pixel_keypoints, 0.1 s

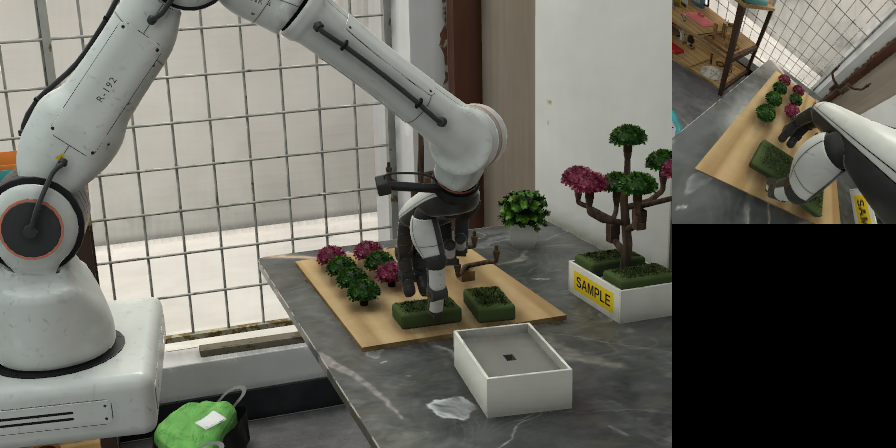R 134 104 1429, 5 96 27, -21 -26 94, 72, tips 22 20 176, 33 113 178, 9 113 178, -14 57 94, -31 55 85. Base. Camera 544, -6 -96 -27

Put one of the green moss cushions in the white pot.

R585496502597626502579596502t500499500i500500500m500500500r499500500l501500500
